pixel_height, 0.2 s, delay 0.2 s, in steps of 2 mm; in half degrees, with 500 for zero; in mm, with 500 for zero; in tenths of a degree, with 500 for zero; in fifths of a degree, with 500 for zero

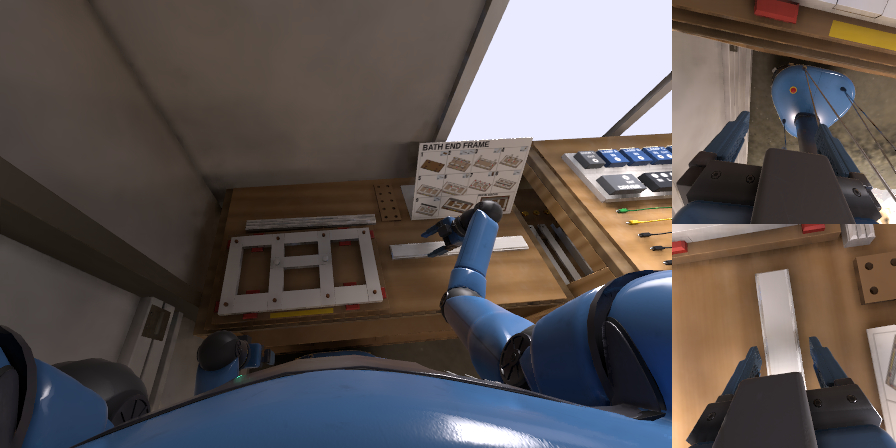R 339 766 425, -50 87 0, -11 -6 99, 70. L -230 757 57, 0 100 0, 100 0 8, 94. Base. Head -4 56. Camera 1621, 0 83 56, 100 0 0

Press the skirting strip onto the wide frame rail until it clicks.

R453239437497502500500 L252359432 B500500500
